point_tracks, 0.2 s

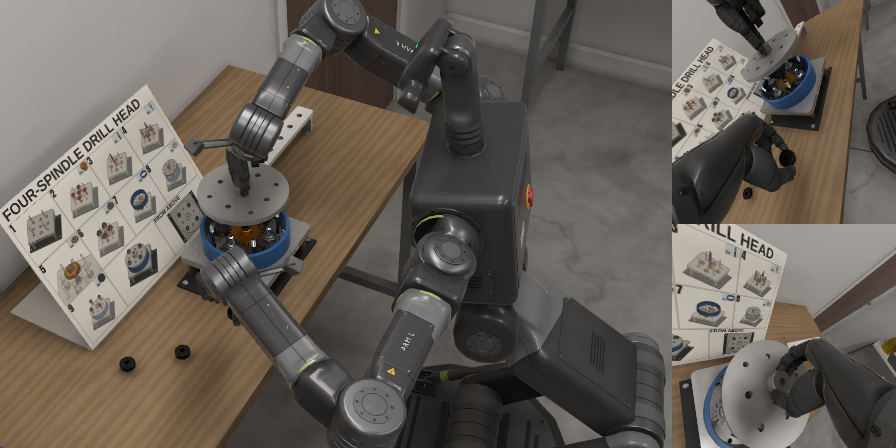R -170 -74 1828, 0 73 68, -26 -66 71, 26, tips 16 27 124, 24 68 125, 6 69 125, -10 43 56, -22 42 51. L -172 148 1714, 0 73 69, 29 66 -70, 11, tips 14 -28 124, 15 -65 125, 7 -45 63, -10 -43 56, -22 -42 50. Camera 1391, 0 -73 -68
0: (236.8, 129.3, 1.747)
1: (243.9, 190.1, 1.812)
2: (238.8, 174.0, 1.845)
3: (0.016, 0.027, 0.124)
4: (0.024, 0.068, 0.125)
5: (0.006, 0.069, 0.125)
6: (-0.010, 0.043, 0.056)
7: (-0.022, 0.042, 0.051)
10: (228.5, 260.3, 1.631)
11: (236.0, 316.5, 1.703)
12: (231.9, 303.3, 1.725)
13: (0.014, -0.028, 0.124)
14: (0.015, -0.065, 0.125)
15: (0.007, -0.045, 0.063)
16: (-0.010, -0.043, 0.056)
17: (-0.022, -0.042, 0.050)

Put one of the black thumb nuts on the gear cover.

0: (236.2, 137.1, 1.739)
1: (242.3, 195.3, 1.810)
2: (238.9, 184.2, 1.832)
3: (0.020, 0.063, 0.108)
4: (0.021, 0.048, 0.118)
5: (0.006, 0.053, 0.118)
6: (-0.011, 0.042, 0.056)
7: (-0.021, 0.041, 0.052)
10: (228.8, 260.1, 1.631)
11: (235.5, 313.9, 1.706)
12: (232.9, 305.5, 1.720)
13: (0.015, -0.038, 0.122)
14: (0.016, -0.056, 0.123)
17: (-0.021, -0.041, 0.051)
